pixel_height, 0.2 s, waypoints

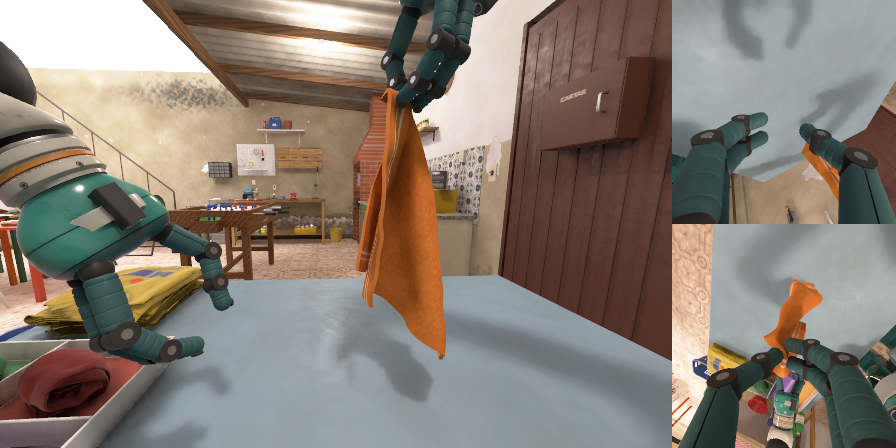R 80 -103 288, -20 97 16, 45 24 -86, 1, tips 0 -9 144, 12 9 145, -12 8 146. L -130 124 216, 49 84 23, 25 -38 89, 34, tips 0 26 146, 12 -25 147, -12 -25 147. Base. Head -3 9. Camera 275, 0 15 99, 100 0 0

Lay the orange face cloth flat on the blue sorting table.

R406094378496513504499t500507497i500494498m500494498 L205317151495491491499t500500500i500500500m500500501 B500500500 E499500
